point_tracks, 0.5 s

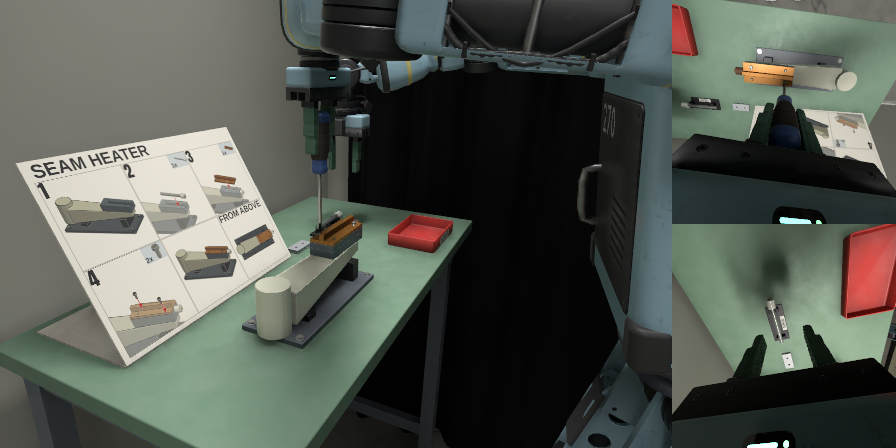R 19 -140 1099, 0 95 32, 89 15 -43, 52. L -27 -129 750, -2 94 33, -57 26 -78, 29. Base. Camera 1239, 1 -94 -33
0: (343.2, 113.6, 1.060)
1: (329.5, 163.3, 1.115)
2: (356.5, 166.1, 1.084)
10: (318.9, 67.2, 0.711)
11: (309.2, 146.4, 0.731)
12: (327.0, 142.5, 0.770)
base: (0.000, 0.000, 0.000)

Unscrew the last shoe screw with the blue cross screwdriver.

0: (343.2, 113.7, 1.060)
1: (329.5, 163.4, 1.115)
2: (356.5, 166.2, 1.084)
10: (318.6, 73.3, 0.713)
11: (313.8, 150.8, 0.746)
12: (322.1, 149.2, 0.760)
